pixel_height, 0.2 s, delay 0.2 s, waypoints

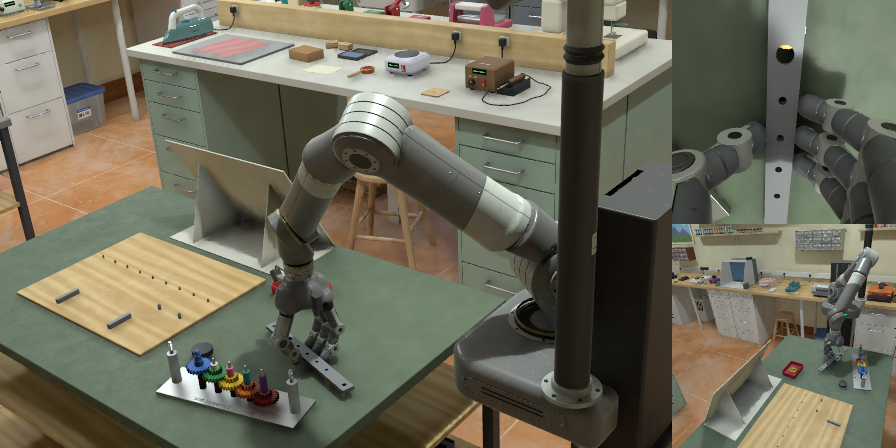R -139 1011 1535, 0 100 0, 84 0 55, 24, tips 0 -28 176, 30 20 178, 0 19 178, -30 20 178. Base. Camera 1042, -4 43 90, 100 8 0

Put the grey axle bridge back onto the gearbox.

R307346039500499500482t500521492i500489496m500491496r500489496 B500500500
